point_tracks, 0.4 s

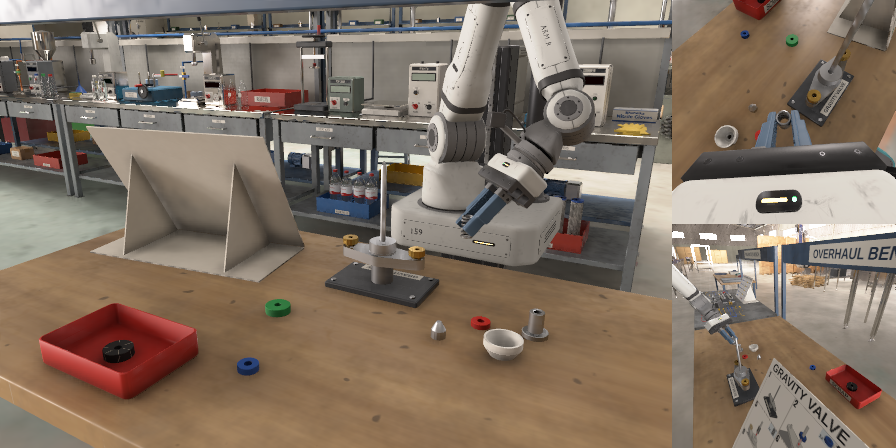R 211 0 869, -67 73 13, -16 -31 94, 20. Base. Camera 420, -1 -95 -31
0: (521.0, 167.0, 0.854)
1: (472.4, 227.2, 0.851)
2: (462.7, 219.5, 0.888)
base: (0.000, 0.000, 0.000)

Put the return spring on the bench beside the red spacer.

0: (517.0, 208.8, 0.876)
1: (469.6, 267.5, 0.874)
2: (460.8, 258.9, 0.908)
